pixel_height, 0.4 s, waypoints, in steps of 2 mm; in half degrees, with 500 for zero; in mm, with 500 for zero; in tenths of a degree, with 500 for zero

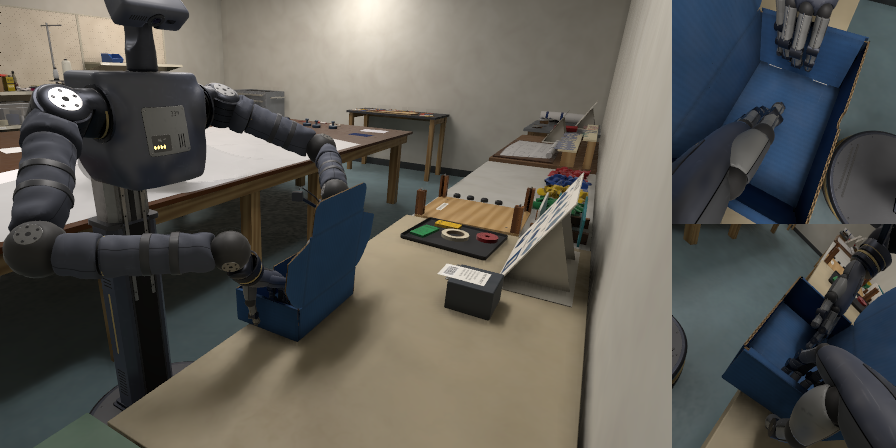R -141 507 827, 2 100 3, 46 -4 89, 51, tips 15 23 124, 21 90 125, 4 88 125, -13 85 121, -28 90 109. L -74 500 1028, -49 82 30, -24 -46 86, 30, tips 56 -104 74, 27 -143 97, 4 -153 102, -18 -145 97, -40 -123 85. Base. Camera 1347, 1 34 94, 100 -3 0

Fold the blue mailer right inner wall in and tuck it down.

R262314419497500501497t500503500i500499500m500498500r500499500l500500500 L300274415513499508485t500500500m491512511r490509507l500501500 B500500500
